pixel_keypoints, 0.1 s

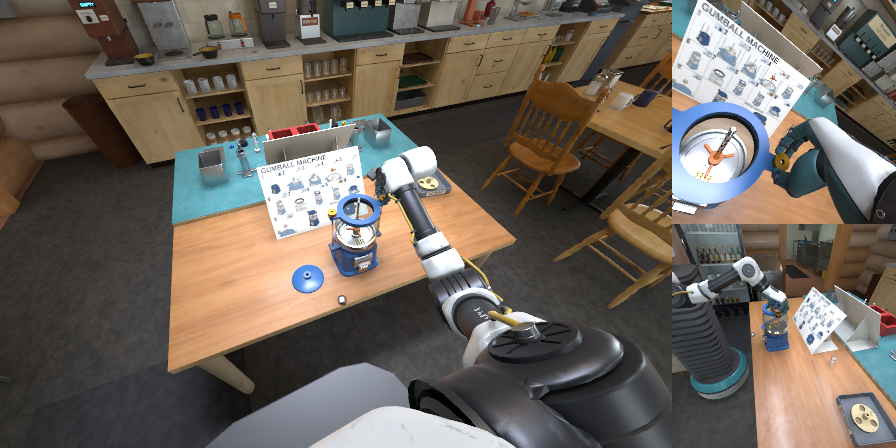R 152 -84 816, -1 67 74, -23 -72 65, 18, tips 16 31 123, 24 63 125, 6 65 125, -10 40 59, -21 40 53. Base. Head -25 48. Camera 839, 0 -67 -74

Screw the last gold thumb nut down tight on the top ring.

R552413500546462507547456494t501516494i498489496m500491496r500501499l500500499 B500500500 E501500
